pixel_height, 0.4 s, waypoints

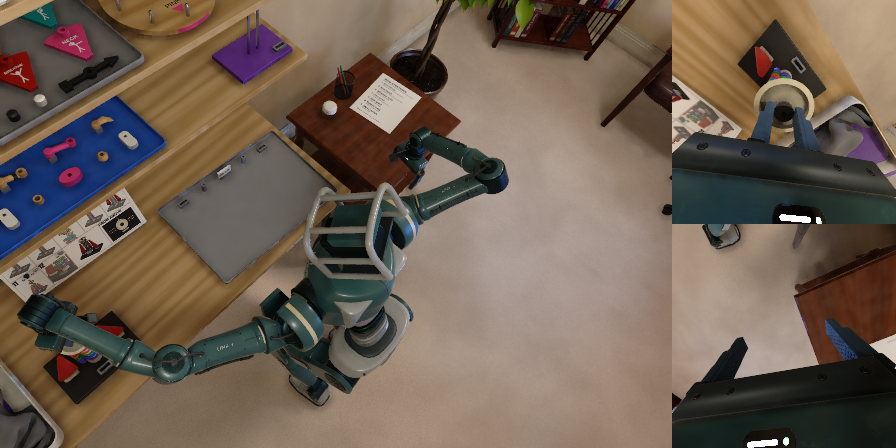R 469 1480 1000, 0 100 0, -62 0 79, 110. L -480 1321 318, 0 100 0, -12 0 -99, 27. Base. Camera 1553, 13 88 46, 99 -15 0

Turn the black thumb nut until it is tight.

R403171074500500500500 L070336232500500499494 B500500500
